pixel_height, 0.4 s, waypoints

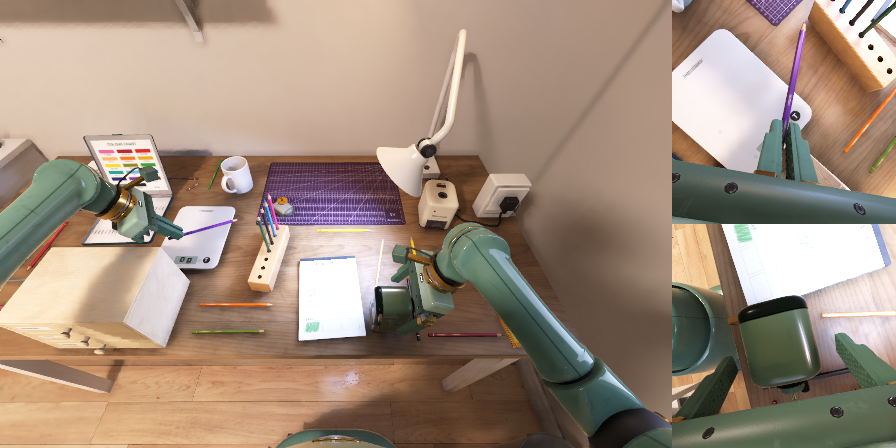R 135 541 239, -38 93 1, 3 0 100, 104. L -373 500 394, 37 91 21, 50 0 -87, 6. Base. Head 0 50. Camera 626, 0 77 64, 100 0 0

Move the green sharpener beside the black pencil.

R407297110500501500500 L175231126500500500494 B500500500 E501500
